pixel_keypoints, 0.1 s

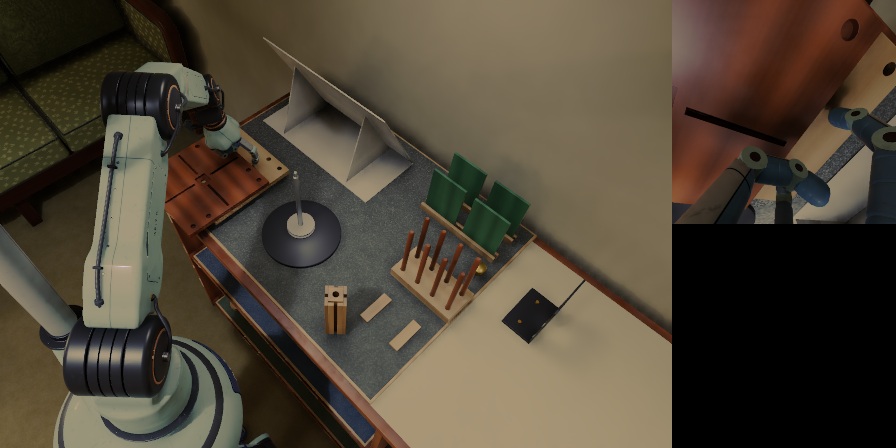R -269 -180 1319, 14 43 89, 71 -67 21, 75, tips 0 28 101, 45 30 146, -47 27 147. Base. Camera 1876, 0 -56 -83

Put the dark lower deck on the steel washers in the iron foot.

R384357499t500500502i501498500m500499500 B500500500
